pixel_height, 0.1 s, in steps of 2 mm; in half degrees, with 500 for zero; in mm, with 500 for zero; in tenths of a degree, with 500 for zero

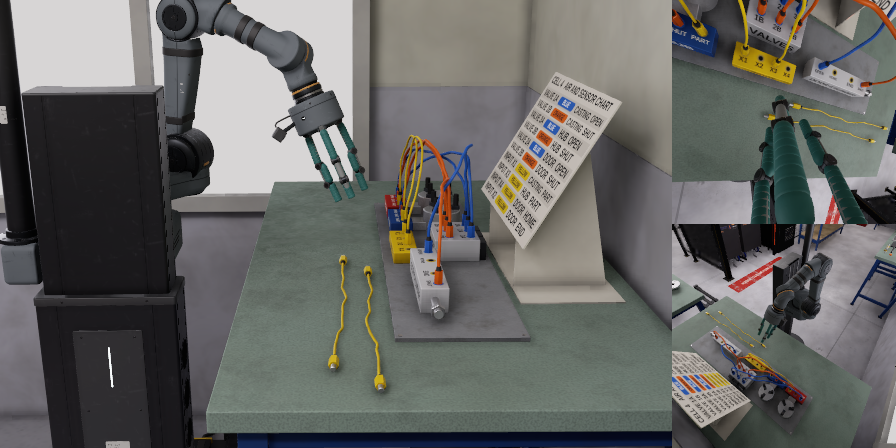R 24 432 1649, 39 90 -16, 79 -42 -45, 52. Base. Camera 1444, 0 29 96, 100 1 0

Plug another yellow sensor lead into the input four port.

R350192503514508509500
